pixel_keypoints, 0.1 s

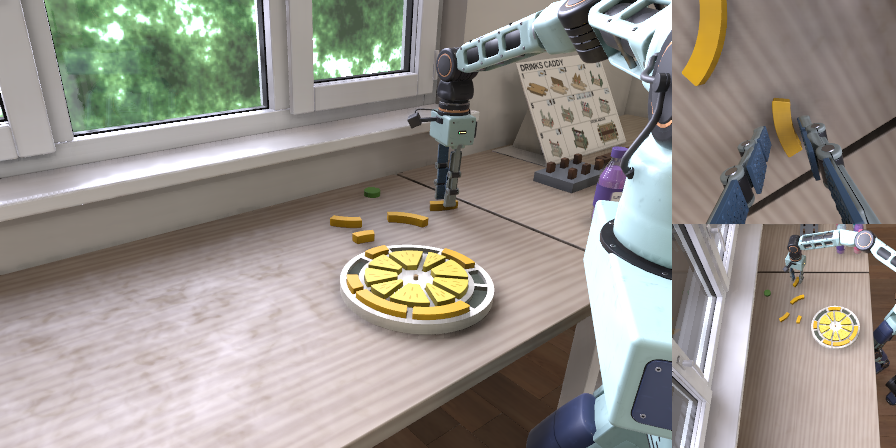R 246 -69 1166, 0 91 42, -25 -41 88, 34. Base. Camera 466, 0 -91 -42

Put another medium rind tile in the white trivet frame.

R613378501613462501603449501 B500500500
